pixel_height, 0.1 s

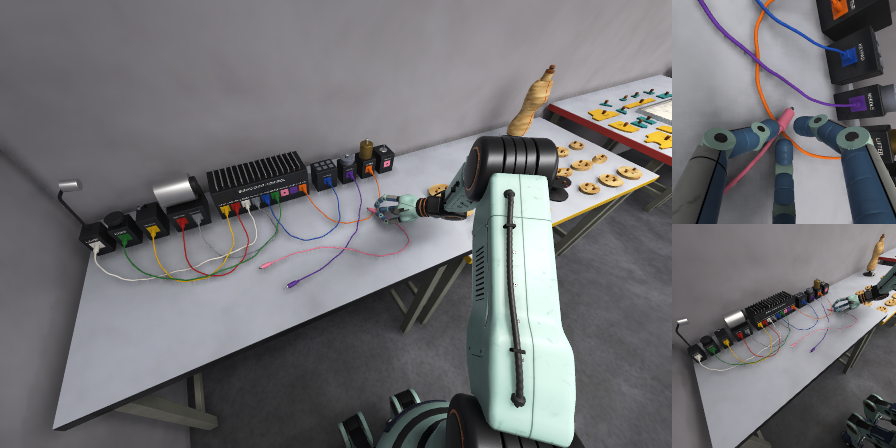R 157 654 650, -71 53 46, 25 -42 87, 15, tips 0 -14 147, 17 10 147, -12 7 147. Base. Camera 681, 0 75 67, 100 0 0

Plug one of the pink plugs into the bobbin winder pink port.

R379210021t500500500i500500500m500499500
